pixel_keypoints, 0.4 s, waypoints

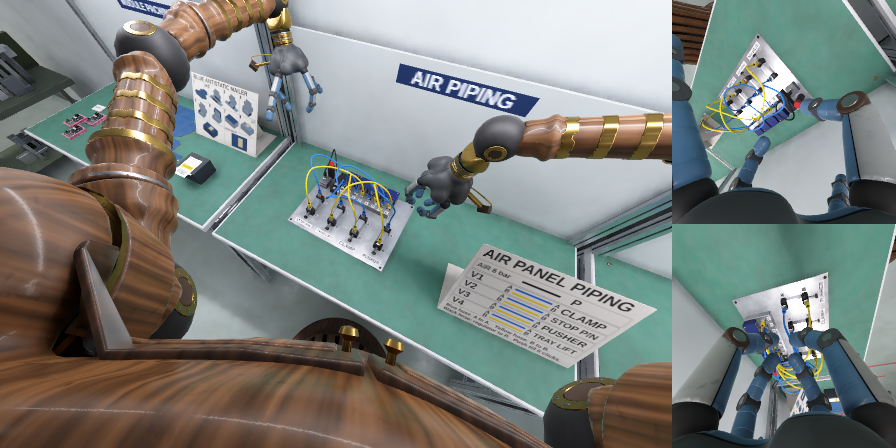R 256 -69 688, -16 31 94, -99 -10 -14, 28, tips 0 -23 179, 23 0 179, 0 24 179, -23 0 179. L -134 -421 822, 14 72 68, -85 -27 45, 70, tips 0 45 177, 146 0 157, 0 -44 178, -144 0 159. Base. Camera 872, 0 -50 -86

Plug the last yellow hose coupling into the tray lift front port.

R624434500603465499590467490t500500500i500500500m500500500r499500500 L453266500452324503473325497t500500500i500500500m500501500r498500498 B500500500
